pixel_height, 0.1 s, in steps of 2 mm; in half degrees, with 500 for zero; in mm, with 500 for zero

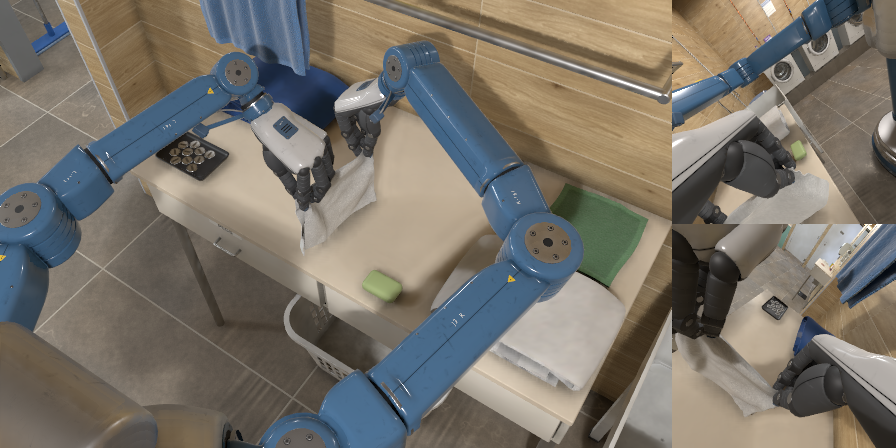R -5 1010 1005, 7 100 -5, -80 9 59, 0, tips 22 58 178, 31 77 179, 6 73 178, -18 70 173, -39 73 155. L -132 975 835, 10 99 -9, -79 13 60, 0, tips 20 -55 177, 31 -73 179, 5 -72 178, -18 -70 173, -39 -73 155. Camera 2051, -5 79 62, 100 7 0

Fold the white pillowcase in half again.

R362151514500500501500t503533486i498481492m501492496r500501500l500500500 L302196538502499501500t505470488i497518492m501508496r500500500
